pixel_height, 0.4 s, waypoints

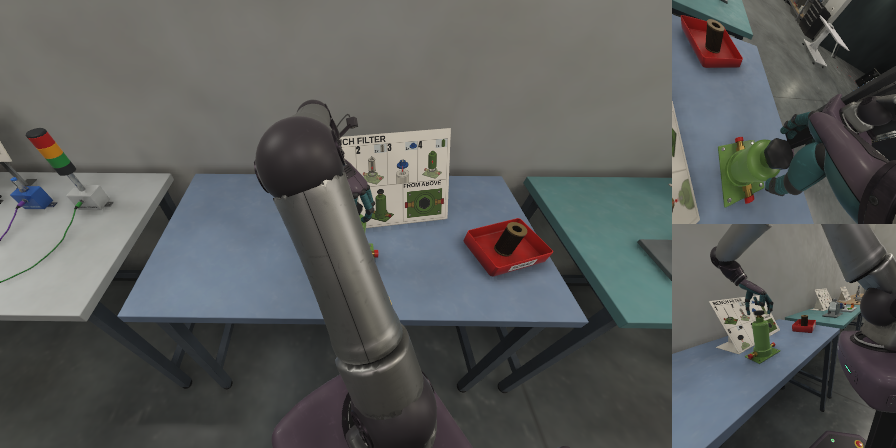R 43 522 545, 0 100 0, 73 0 -68, 74, tips 14 2 125, 24 91 126, 7 91 126, -10 40 62, -22 39 56. Base. Camera 741, 0 73 68, 100 0 0

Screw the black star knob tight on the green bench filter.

R352198248500500500499t500501500i500500500m500500500r500500504l501500503 B500499500
